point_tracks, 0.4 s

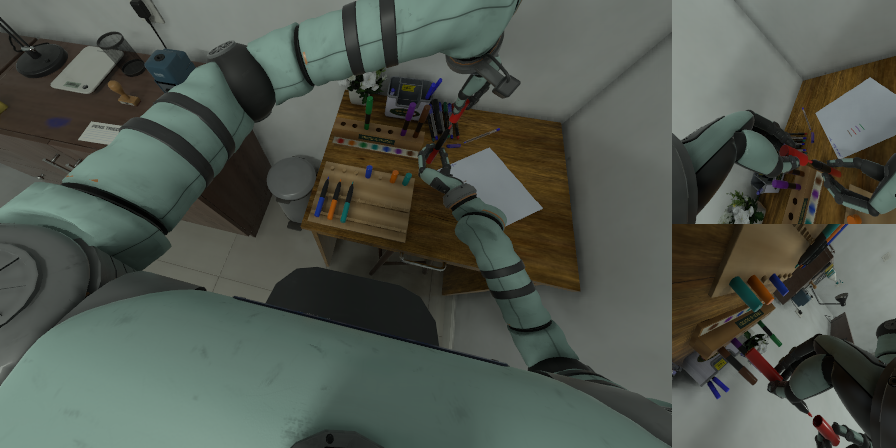R 236 -172 529, 23 -92 32, -97 -20 13, 10, tips 13 28 105, 18 51 105, 4 50 105. L 234 -220 415, 3 35 94, -76 62 -21, 9, tips 12 -29 105, 20 -50 105, 5 -51 105. Base. Camera 577, -3 -35 -94
0: (430.0, 194.9, 0.491)
1: (441.7, 151.2, 0.527)
2: (428.6, 149.2, 0.531)
3: (0.013, 0.028, 0.105)
4: (0.018, 0.051, 0.105)
5: (0.004, 0.050, 0.105)
10: (505.4, 29.1, 0.302)
11: (456.2, 108.3, 0.412)
12: (466.3, 100.3, 0.418)
13: (0.012, -0.029, 0.105)
14: (0.020, -0.050, 0.105)
15: (0.005, -0.051, 0.105)
base: (0.000, 0.000, 0.000)

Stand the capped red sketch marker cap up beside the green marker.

0: (430.1, 194.9, 0.491)
1: (439.5, 150.9, 0.528)
2: (430.8, 149.5, 0.530)
3: (0.014, 0.039, 0.101)
4: (0.017, 0.044, 0.103)
5: (0.004, 0.046, 0.104)
10: (502.4, 34.2, 0.308)
11: (456.5, 109.6, 0.419)
12: (463.3, 104.0, 0.423)
13: (0.013, -0.040, 0.101)
14: (0.019, -0.045, 0.103)
15: (0.005, -0.045, 0.103)
